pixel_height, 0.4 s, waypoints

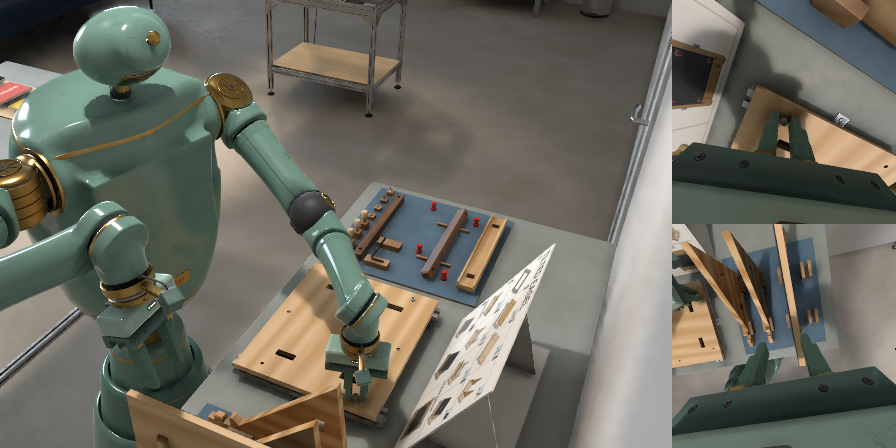R -224 723 696, 23 97 -12, -40 -2 -92, 45. L 60 988 892, 0 100 1, -98 -1 18, 16. Base. Camera 1037, 1 56 83, 100 -2 0

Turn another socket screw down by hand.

R162365315500500500500 L355392049500459500500 B500500500
